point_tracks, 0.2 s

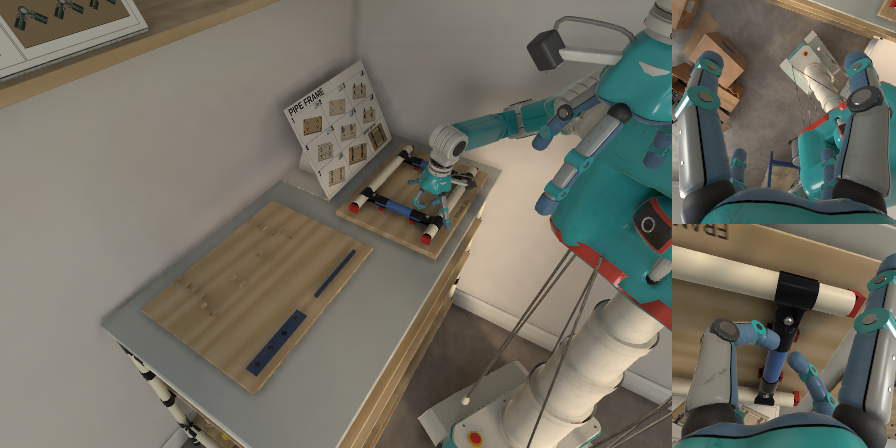R 253 -50 1100, -6 69 73, -91 26 -33, 16, tips 0 -15 111, 93 0 112, 0 14 111, -94 0 111. L 247 -41 366, 0 72 70, -45 -62 64, 126, tips 0 73 123, 73 0 123, 0 -73 123, -73 0 123. Base. Camera 1616, 0 -72 -70
0: (437.5, 171.0, 1.013)
1: (432.0, 203.3, 1.106)
2: (421.3, 206.5, 1.094)
3: (0.000, -0.015, 0.111)
4: (0.093, 0.000, 0.112)
5: (0.000, 0.014, 0.111)
6: (-0.094, 0.000, 0.111)
10: (683.1, 43.8, 0.283)
11: (541.3, 139.4, 0.413)
12: (684.1, 228.3, 0.320)
13: (0.000, 0.073, 0.123)
14: (0.073, 0.000, 0.123)
15: (0.000, -0.073, 0.123)
16: (-0.073, 0.000, 0.123)
base: (0.000, 0.000, 0.000)

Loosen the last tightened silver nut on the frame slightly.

0: (439.1, 178.0, 1.023)
1: (434.0, 209.9, 1.114)
2: (422.7, 212.4, 1.105)
3: (0.000, -0.015, 0.112)
4: (0.095, 0.000, 0.109)
5: (0.000, 0.015, 0.111)
6: (-0.097, 0.000, 0.108)
10: (683.4, 43.5, 0.282)
11: (541.4, 139.2, 0.413)
12: (684.3, 228.1, 0.320)
